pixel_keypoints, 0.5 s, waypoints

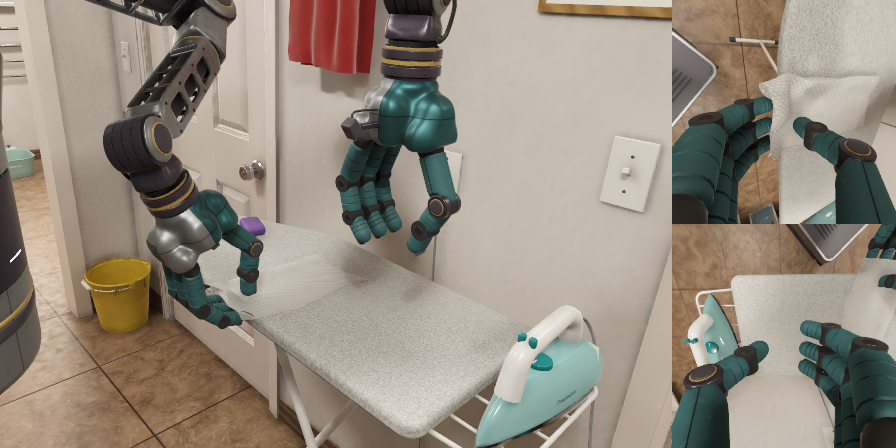R 96 8 844, -3 92 39, -68 -31 67, 50, tips 0 -40 232, 37 38 235, 0 38 234, -37 38 234. L -191 133 1012, 29 72 63, 67 -62 41, 29, tips 0 30 232, 37 -27 234, 0 -28 235, -37 -28 235. Camera 1427, 4 -92 -38

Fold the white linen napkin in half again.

R566395500578517498543495502t500500500i500499500m500500500r500499500 L368542497401602493388617500t500491500i500510500m500510500r500510500
